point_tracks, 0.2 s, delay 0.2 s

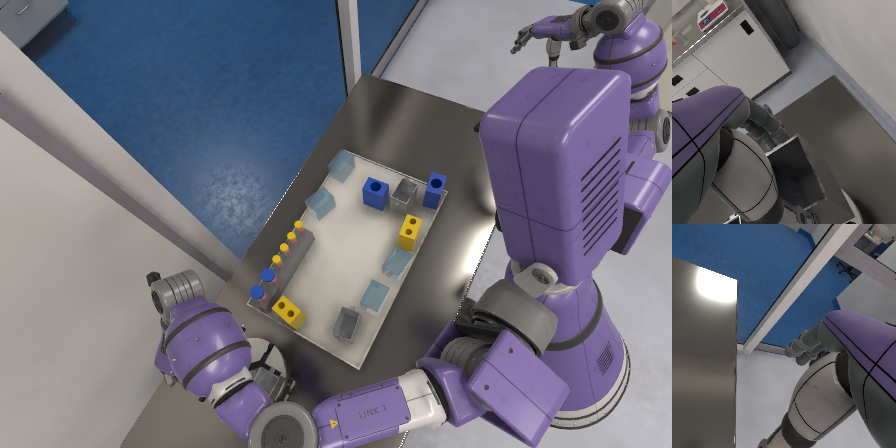R 487 -400 943, 11 40 91, -56 -73 39, 96, tips 15 -12 123, 21 106 124, 4 106 125, -12 107 122. L -304 271 804, 13 36 92, 46 -85 27, 64, tips 14 -6 125, 24 -85 126, 6 -86 125, -10 -43 55. Base. Camera 1030, -11 -40 -91
0: (552.9, 17.3, 0.834)
1: (551.1, 74.3, 0.921)
2: (515.4, 47.5, 0.965)
3: (0.015, -0.012, 0.123)
4: (0.021, 0.106, 0.124)
5: (0.004, 0.106, 0.125)
6: (-0.012, 0.107, 0.122)
10: (158.8, 348.9, 0.693)
11: (201.4, 333.7, 0.816)
12: (178.8, 371.3, 0.793)
13: (0.014, -0.006, 0.125)
14: (0.024, -0.085, 0.126)
15: (0.006, -0.086, 0.125)
16: (-0.010, -0.043, 0.055)
base: (0.000, 0.000, 0.000)

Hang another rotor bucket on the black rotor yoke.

0: (552.9, 17.3, 0.834)
1: (551.2, 74.3, 0.920)
2: (515.4, 47.5, 0.965)
6: (-0.013, 0.107, 0.122)
10: (157.8, 355.6, 0.697)
11: (199.2, 339.3, 0.817)
12: (181.9, 370.3, 0.802)
13: (0.016, -0.035, 0.121)
14: (0.023, -0.071, 0.125)
15: (0.006, -0.070, 0.122)
16: (-0.010, -0.043, 0.056)
